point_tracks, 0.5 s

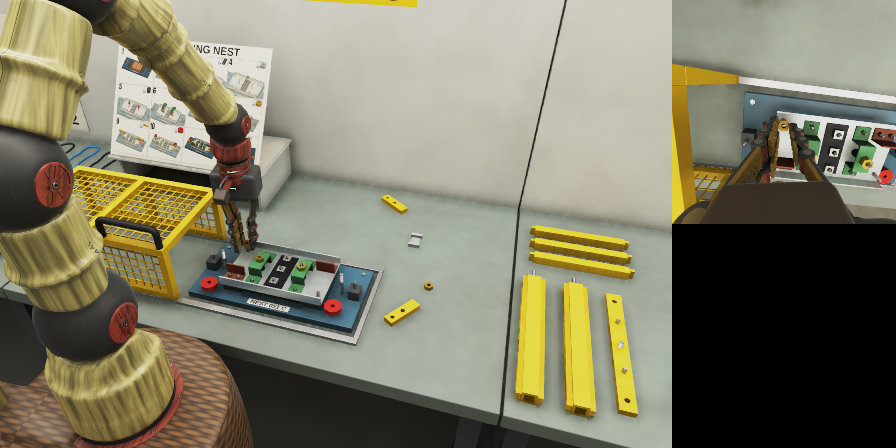R -194 35 1144, 2 80 60, 99 7 -13, 16. Camera 1603, -2 -80 -60
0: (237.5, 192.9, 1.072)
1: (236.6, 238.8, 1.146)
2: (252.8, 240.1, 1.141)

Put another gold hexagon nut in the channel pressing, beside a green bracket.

0: (238.1, 199.1, 1.080)
1: (238.7, 244.3, 1.154)
2: (251.7, 245.4, 1.150)
